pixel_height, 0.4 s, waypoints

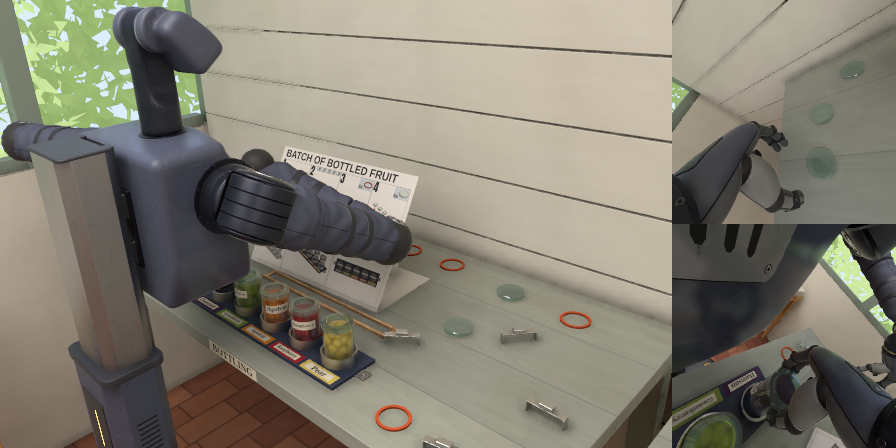R -289 580 1227, -1 100 0, -96 -1 29, 51, tips 15 13 124, 24 78 126, 6 78 125, -10 42 56, -22 42 51. L -410 608 1596, 0 100 0, -36 0 -93, 67, tips 15 -6 124, 24 -87 125, 7 -87 125, -10 -40 66, -21 -39 60. Base. Camera 700, -2 40 92, 100 6 0

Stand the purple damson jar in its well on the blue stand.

R219251116500500500486t501522496i499490499m500489497r500500500l500500500 L200203092500500500501t500500500i500500500m500500500l500500500 B500500500
